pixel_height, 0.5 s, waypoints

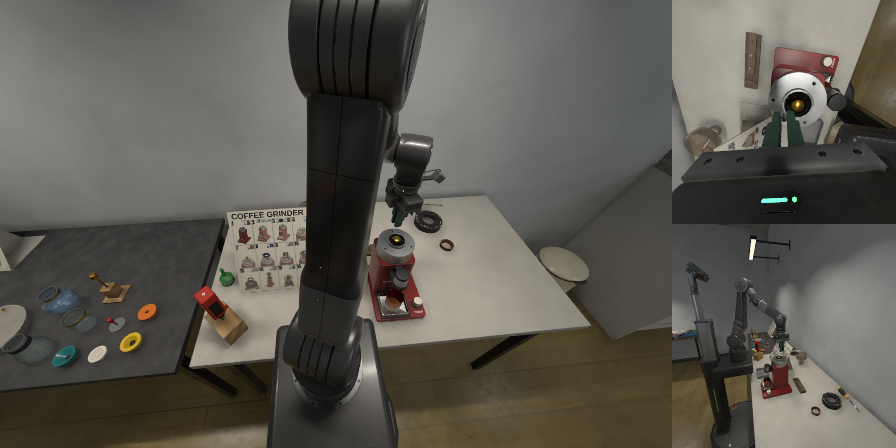R 179 509 495, 0 100 1, 31 1 -95, 8. Base. Camera 817, 0 73 69, 100 0 0

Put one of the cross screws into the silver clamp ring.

R387235296500472500498 B500500500
